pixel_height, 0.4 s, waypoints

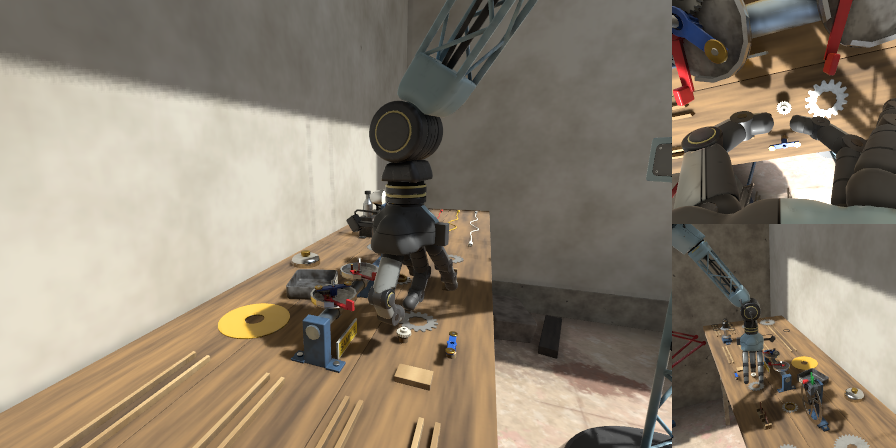R 102 251 489, 0 100 0, 63 0 78, 19, tips 0 -25 158, 30 125 157, 0 17 160, -30 125 157. Camera 303, -1 21 98, 100 3 0

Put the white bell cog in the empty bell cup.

R404318040500500500494t500504498i500498502m500496498r500497503
